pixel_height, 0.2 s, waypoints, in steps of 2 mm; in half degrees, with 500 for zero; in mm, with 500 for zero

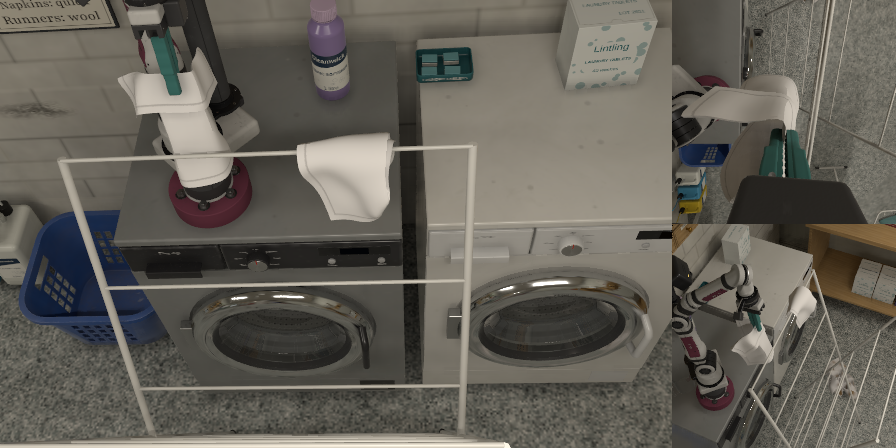R -289 731 758, 0 99 -16, -3 -16 -99, 2. Camera 2106, -7 82 57, 100 8 0

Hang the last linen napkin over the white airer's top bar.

R150136677507500501498
